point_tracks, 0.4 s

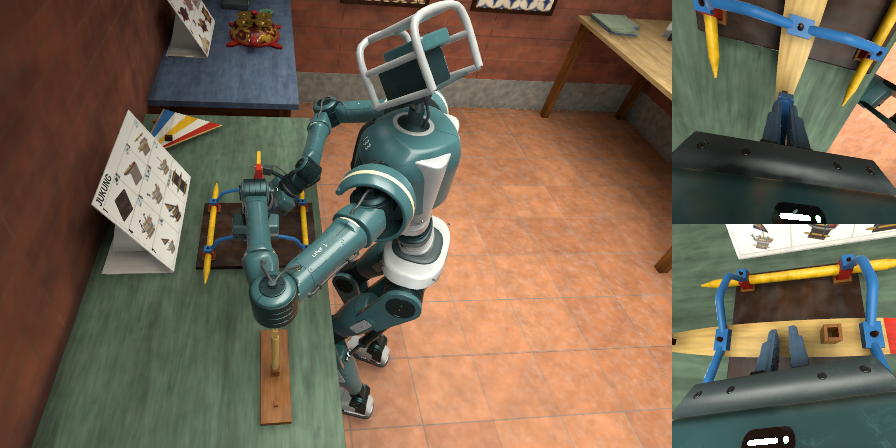R -229 -26 1374, -73 60 34, -27 -70 67, 15. L -206 75 1205, -10 71 70, 99 0 14, 9. Base. Camera 1062, 9 -71 -70
0: (285.6, 189.0, 1.333)
1: (258.7, 218.3, 1.362)
2: (256.8, 210.3, 1.385)
10: (254.8, 218.8, 1.121)
11: (261.4, 251.7, 1.207)
12: (250.1, 251.8, 1.202)
base: (0.000, 0.000, 0.000)

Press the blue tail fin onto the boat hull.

0: (284.8, 191.1, 1.339)
1: (258.5, 220.6, 1.369)
2: (256.7, 212.5, 1.392)
10: (254.6, 223.2, 1.131)
11: (259.6, 255.5, 1.217)
12: (251.8, 255.6, 1.214)
